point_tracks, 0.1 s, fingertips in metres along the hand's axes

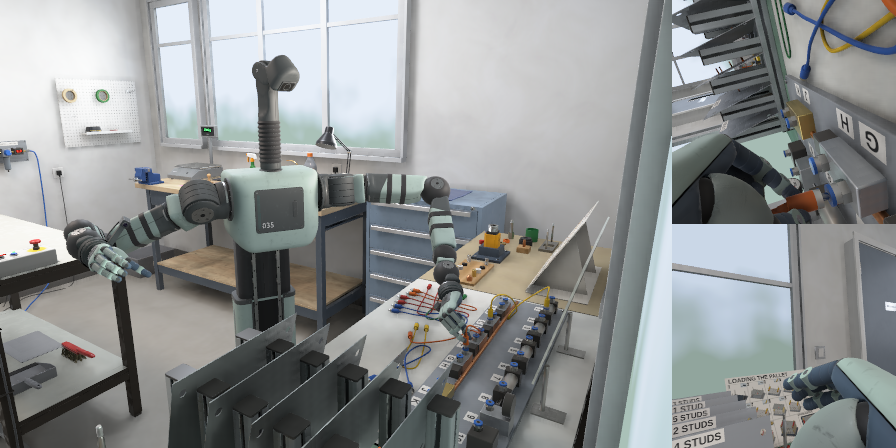R -388 91 904, 89 44 -11, -2 -22 -98, 81, tips 13 -10 103, 18 89 104, 3 90 105, -11 90 102. L 315 277 1136, 50 73 -47, 71 -3 71, 1, tips 11 -30 103, 13 -50 105, 5 -38 53, -8 -35 48. Base. Camera 632, -1 -97 -25
0: (83.9, 242.1, 0.918)
1: (145.8, 272.7, 0.953)
2: (123.2, 266.6, 0.855)
3 thumb: (0.013, -0.010, 0.103)
4 index: (0.018, 0.089, 0.104)
5 middle: (0.003, 0.090, 0.105)
6 ring: (-0.011, 0.090, 0.102)
10: (435.0, 296.8, 1.192)
11: (466.5, 335.6, 1.144)
12: (462.1, 337.3, 1.129)
13 thumb: (0.011, -0.030, 0.103)
14 index: (0.013, -0.050, 0.105)
15 middle: (0.005, -0.038, 0.053)
16 ring: (-0.008, -0.035, 0.048)
base: (0.000, 0.000, 0.000)

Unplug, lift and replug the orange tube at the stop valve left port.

0: (83.9, 242.2, 0.917)
1: (145.9, 272.8, 0.953)
2: (123.2, 266.7, 0.855)
10: (435.0, 298.2, 1.194)
11: (466.3, 337.1, 1.146)
12: (462.2, 338.8, 1.132)
13 thumb: (0.016, -0.056, 0.091)
14 index: (0.019, -0.023, 0.092)
15 middle: (0.005, -0.038, 0.052)
